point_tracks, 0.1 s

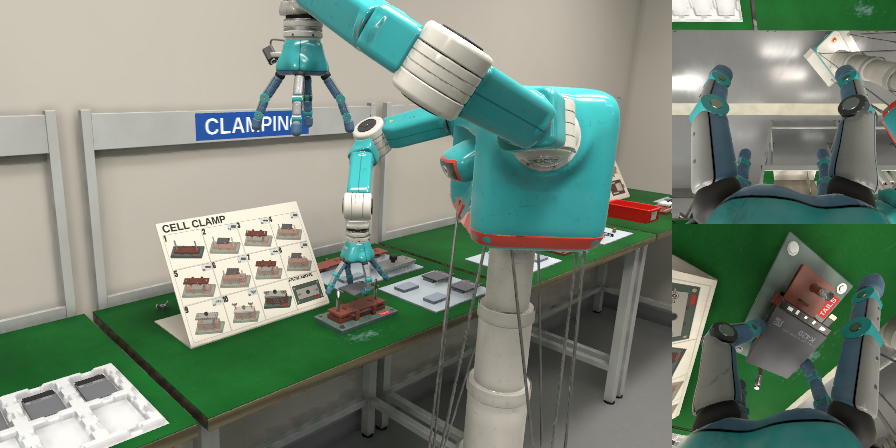R 55 161 1473, 1 96 28, 47 24 -85, 58, tips 0 -35 124, 89 0 115, 0 37 123, -83 0 118. L -52 -156 897, -2 97 25, 7 -25 97, 126, tips 0 73 123, 73 0 123, 0 -73 123, -73 0 123. Base. Camera 614, 2 -97 -25
0: (356.6, 241.2, 1.440)
1: (348.9, 280.5, 1.506)
2: (364.1, 290.6, 1.440)
3: (0.000, -0.035, 0.124)
4: (0.089, 0.000, 0.115)
5: (0.000, 0.037, 0.123)
6: (-0.083, 0.000, 0.118)
10: (302.0, 43.6, 0.866)
11: (307.3, 120.0, 0.967)
12: (295.5, 127.8, 0.826)
13: (0.000, 0.073, 0.123)
14: (0.073, 0.000, 0.123)
15: (0.000, -0.073, 0.123)
16: (-0.073, 0.000, 0.123)
base: (0.000, 0.000, 0.000)

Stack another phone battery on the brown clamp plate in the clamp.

0: (356.6, 249.6, 1.446)
1: (350.3, 289.3, 1.506)
2: (362.5, 297.7, 1.453)
3: (0.000, -0.029, 0.122)
4: (0.090, 0.000, 0.114)
5: (0.000, 0.030, 0.121)
6: (-0.084, 0.000, 0.117)
10: (302.4, 43.5, 0.866)
11: (307.6, 119.8, 0.967)
12: (295.8, 127.6, 0.826)
